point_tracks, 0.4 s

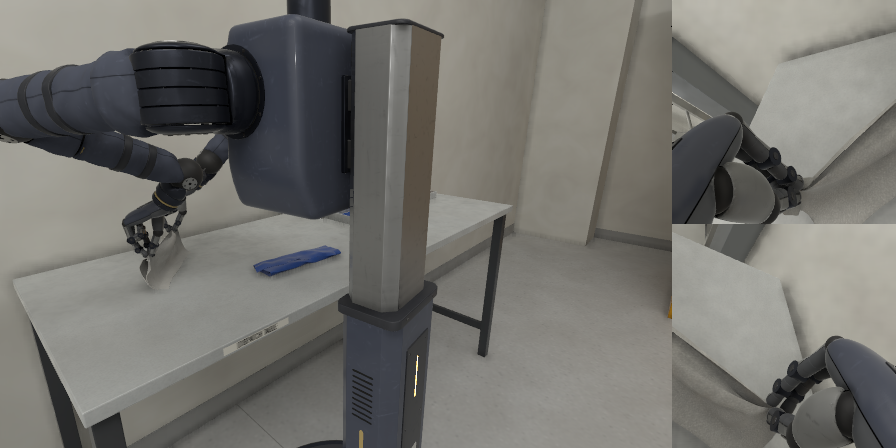R -476 9 1083, -9 96 26, -96 -2 -27, 0, tips 16 39 123, 23 53 125, 6 53 124, -10 43 56, -22 42 51. L -453 63 897, -9 95 29, 100 9 0, 0, tips 14 -37 125, 23 -45 124, 5 -47 125, -10 -43 56, -22 -42 51. Base. Camera 1211, 0 -96 -29
0: (169.5, 185.1, 1.052)
1: (174.4, 226.1, 1.086)
2: (166.9, 226.0, 1.081)
3: (0.016, 0.039, 0.123)
4: (0.023, 0.053, 0.125)
5: (0.006, 0.053, 0.124)
6: (-0.010, 0.043, 0.056)
7: (-0.022, 0.042, 0.051)
10: (143.4, 200.5, 0.863)
11: (150.5, 249.5, 0.897)
12: (142.3, 248.7, 0.898)
13: (0.014, -0.037, 0.125)
14: (0.023, -0.045, 0.124)
15: (0.005, -0.047, 0.125)
16: (-0.010, -0.043, 0.056)
17: (-0.022, -0.042, 0.051)
base: (0.000, 0.000, 0.000)

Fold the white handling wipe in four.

0: (159.1, 192.2, 1.054)
1: (166.0, 232.8, 1.089)
2: (158.5, 233.0, 1.084)
3: (0.017, 0.052, 0.118)
4: (0.022, 0.046, 0.122)
5: (0.006, 0.047, 0.121)
10: (130.5, 209.1, 0.866)
11: (140.1, 257.5, 0.900)
12: (131.9, 257.0, 0.900)
13: (0.017, -0.060, 0.117)
14: (0.021, -0.040, 0.121)
15: (0.005, -0.040, 0.121)
16: (-0.011, -0.043, 0.055)
17: (-0.021, -0.041, 0.052)
